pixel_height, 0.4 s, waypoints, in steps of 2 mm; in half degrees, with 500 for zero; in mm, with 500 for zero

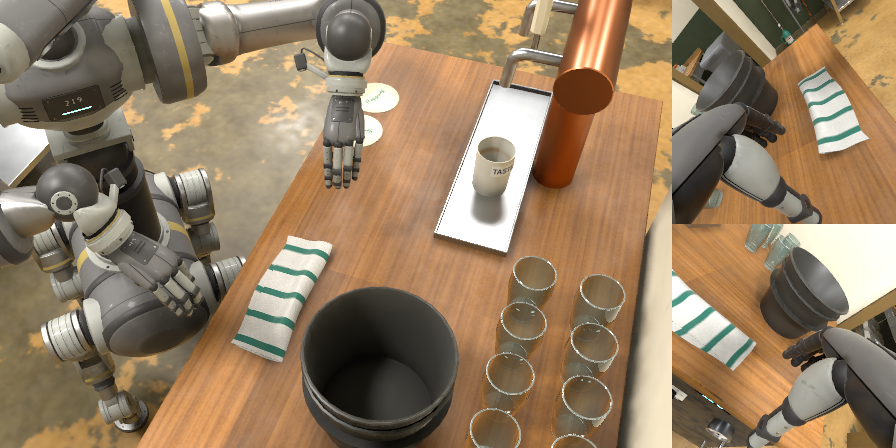R -250 816 582, 0 100 0, 93 0 -36, 79, tips 13 -6 104, 18 85 105, 4 85 105, -11 85 103, -23 82 89. L -12 816 835, 0 100 0, 11 0 99, 80, tips 13 7 104, 18 -86 105, 4 -85 105, -10 -86 102, -23 -82 89. Camera 1869, -1 76 65, 100 1 0

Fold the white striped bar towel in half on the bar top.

done
